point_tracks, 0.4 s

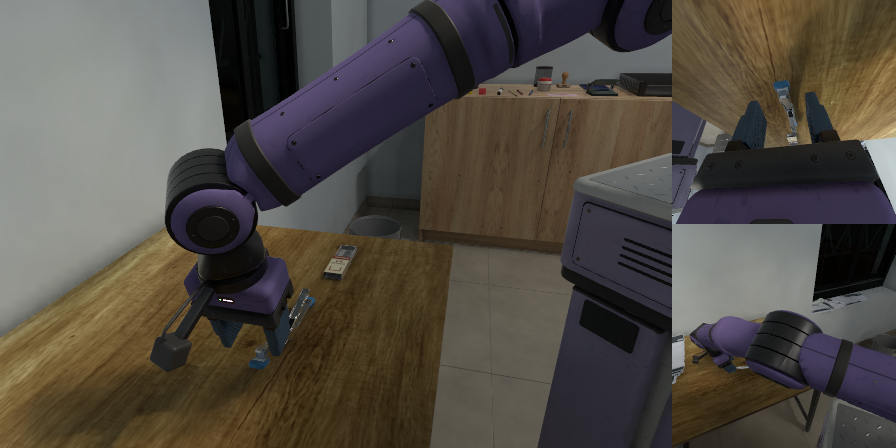R -93 125 521, 10 77 63, -96 -9 26, 50. Camera 402, -2 -91 -41
0: (228.9, 255.8, 0.446)
1: (282.3, 336.2, 0.512)
2: (227.2, 326.7, 0.531)

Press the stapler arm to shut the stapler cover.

0: (233.6, 286.3, 0.460)
1: (285.1, 360.8, 0.526)
2: (231.2, 350.7, 0.544)
